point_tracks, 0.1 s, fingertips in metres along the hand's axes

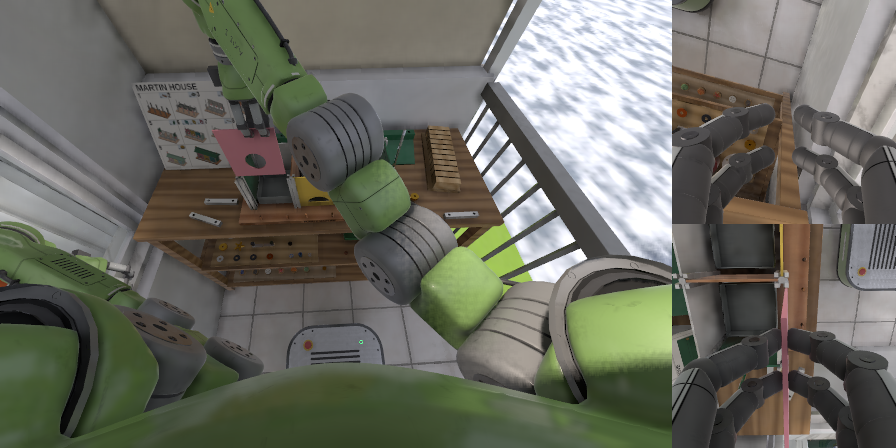R -183 -222 528, 0 51 86, 7 86 -51, 0, tips 18 -6 146, 18 8 146, -18 8 146, -18 -6 146. L -594 168 615, 0 50 86, -96 25 -15, 13, tips 19 14 146, 18 -15 146, -18 -14 146, -18 15 147. Base. Camera 686, 0 -50 -86
0: (238.4, 73.7, 0.425)
1: (257.8, 126.0, 0.534)
2: (256.9, 131.5, 0.523)
3 thumb: (0.018, -0.006, 0.146)
4 index: (0.018, 0.008, 0.146)
5 middle: (-0.018, 0.008, 0.146)
6 ring: (-0.018, -0.006, 0.146)
10: (75.1, 270.1, 0.512)
11: (112.3, 285.9, 0.613)
12: (125.4, 282.4, 0.618)
13 thumb: (0.019, 0.014, 0.146)
14 index: (0.018, -0.015, 0.146)
15 middle: (-0.018, -0.014, 0.146)
16 ring: (-0.018, 0.015, 0.147)
base: (0.000, 0.000, 0.000)

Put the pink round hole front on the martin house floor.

0: (239.4, 77.9, 0.431)
1: (258.4, 128.7, 0.540)
2: (257.5, 134.2, 0.530)
3 thumb: (0.018, 0.017, 0.132)
4 index: (0.018, -0.025, 0.124)
5 middle: (-0.018, -0.026, 0.124)
6 ring: (-0.018, 0.026, 0.125)
10: (78.0, 271.0, 0.517)
11: (114.2, 286.5, 0.619)
12: (127.4, 283.0, 0.624)
14 index: (0.018, -0.015, 0.147)
15 middle: (-0.018, -0.015, 0.147)
16 ring: (-0.018, 0.015, 0.146)
